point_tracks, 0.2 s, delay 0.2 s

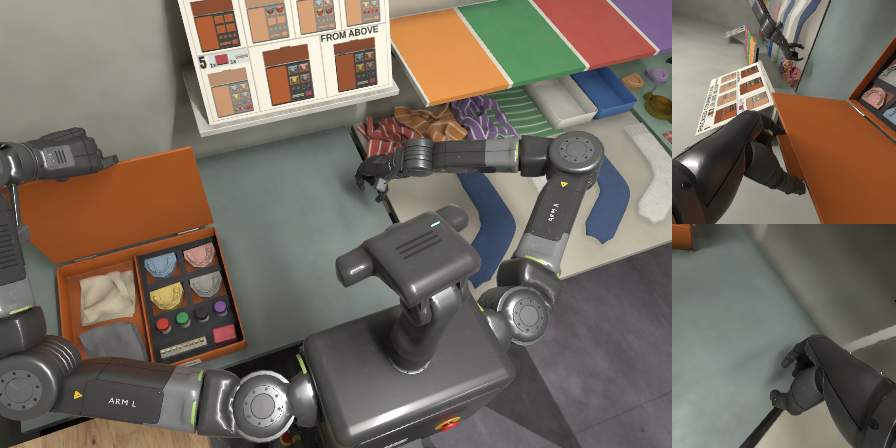R 88 -81 1227, -3 59 81, -71 -58 39, 25, tips 14 19 124, 15 74 125, 6 44 74, -10 40 66, -21 39 59. L -447 -108 861, -26 -11 96, -94 26 -23, 54, tips 16 2 126, 15 -89 126, 6 -45 63, -10 -43 56, -22 -42 51. Base. Camera 1901, 7 -51 -86
0: (374.0, 158.8, 1.130)
1: (375.8, 196.2, 1.218)
2: (363.0, 186.6, 1.235)
3: (0.014, 0.019, 0.124)
4: (0.015, 0.074, 0.125)
5: (0.006, 0.044, 0.074)
6: (-0.010, 0.040, 0.066)
7: (-0.021, 0.039, 0.059)
10: (69.7, 162.6, 0.746)
11: (65.8, 168.0, 0.852)
12: (109.0, 158.6, 0.869)
13: (0.016, 0.002, 0.126)
14: (0.015, -0.089, 0.126)
15: (0.006, -0.045, 0.063)
16: (-0.010, -0.043, 0.056)
17: (-0.022, -0.042, 0.051)
base: (0.000, 0.000, 0.000)

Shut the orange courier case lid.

0: (373.9, 158.8, 1.130)
1: (375.7, 196.2, 1.218)
2: (362.9, 186.6, 1.235)
4: (0.015, 0.075, 0.125)
5: (0.006, 0.044, 0.075)
7: (-0.021, 0.040, 0.059)
10: (72.7, 184.0, 0.731)
11: (73.1, 186.0, 0.839)
12: (108.0, 178.2, 0.853)
13: (0.014, -0.007, 0.127)
14: (0.016, -0.075, 0.126)
16: (-0.011, -0.044, 0.055)
17: (-0.021, -0.041, 0.051)
